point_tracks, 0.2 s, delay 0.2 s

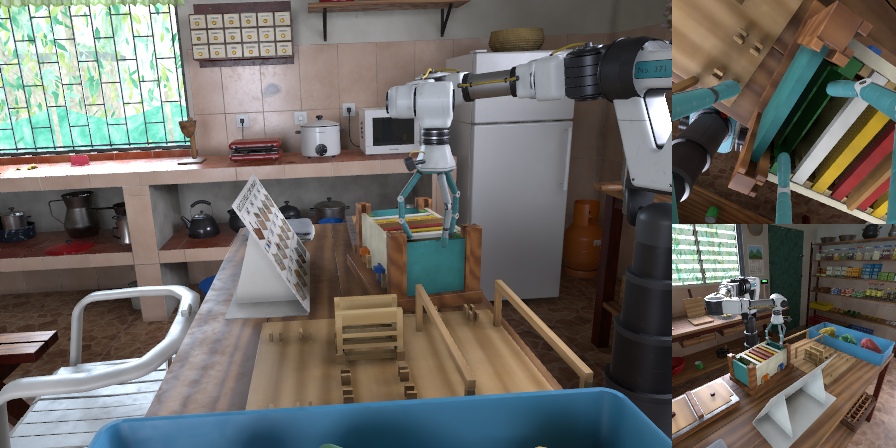R 219 24 1115, 4 96 27, -18 -26 95, 99, tips 0 -56 199, 48 28 199, -48 28 199. Base. Camera 496, -4 -96 -26
0: (433.9, 181.0, 1.083)
1: (443.4, 241.8, 1.059)
2: (424.0, 226.9, 1.172)
3: (0.000, -0.056, 0.199)
4: (0.048, 0.028, 0.199)
5: (-0.048, 0.028, 0.199)
base: (0.000, 0.000, 0.000)

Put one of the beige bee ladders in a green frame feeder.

0: (431.9, 167.7, 1.068)
1: (439.8, 227.9, 1.053)
2: (423.4, 216.2, 1.148)
3: (0.000, -0.045, 0.199)
4: (0.038, 0.022, 0.199)
5: (-0.039, 0.023, 0.199)
